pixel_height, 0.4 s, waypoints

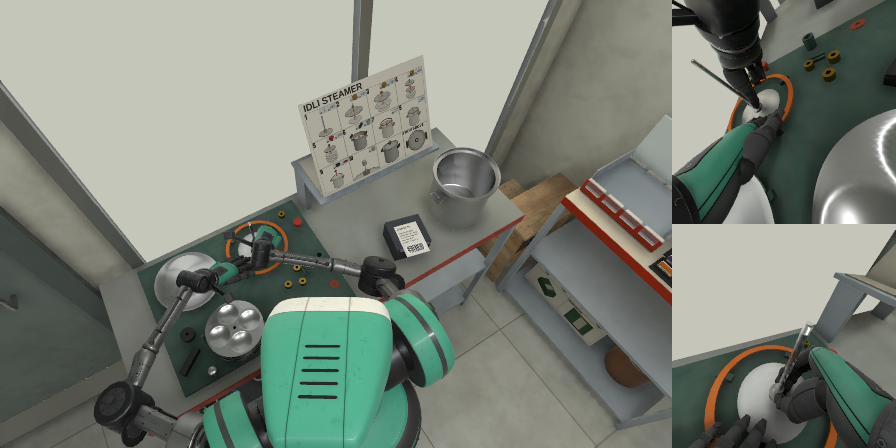R -258 1215 696, -36 92 13, 32 0 95, 7, tips 14 36 123, 23 60 125, 6 57 123, -10 43 56, -22 42 51. L -326 1243 556, -4 100 -6, -48 -7 -87, 28, tips 56 -104 74, 26 -141 100, 4 -153 102, -17 -145 98, -39 -120 89. Base. Camera 1252, 0 84 54, 100 0 0

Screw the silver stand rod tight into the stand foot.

R256244037499567500493t504509497i500494498m500499500r500500500l501500500 L232288007499500500499t500500500i500497497m500503504r500500501l499498497 B500500500
